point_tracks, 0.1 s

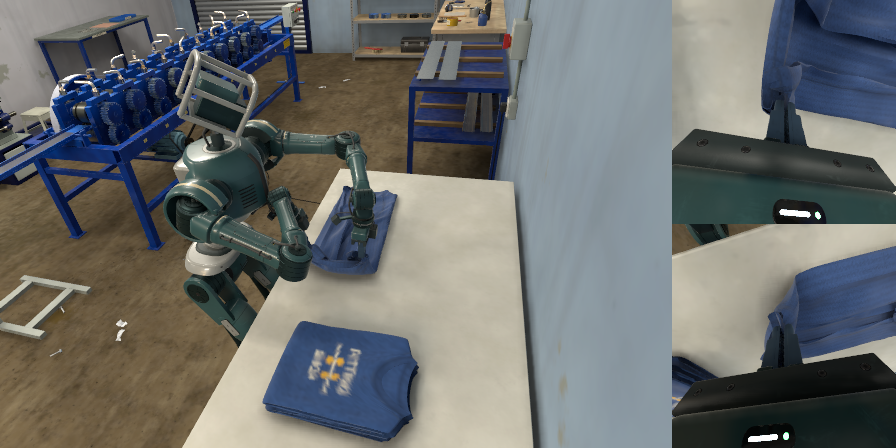R -101 74 1484, 37 75 54, 27 -64 72, 4. L 85 95 1416, 1 81 59, 27 -57 78, 3. Base. Camera 1817, -7 -81 -58
0: (290.5, 217.9, 1.419)
1: (304.5, 247.0, 1.475)
2: (306.7, 242.2, 1.492)
10: (361.9, 222.2, 1.346)
11: (361.8, 249.9, 1.425)
12: (360.2, 254.2, 1.407)
base: (0.000, 0.000, 0.000)

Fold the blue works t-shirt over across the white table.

0: (292.0, 211.7, 1.423)
1: (306.8, 240.1, 1.481)
2: (308.6, 236.1, 1.496)
10: (363.1, 214.2, 1.352)
11: (362.5, 242.4, 1.430)
12: (361.1, 246.1, 1.415)
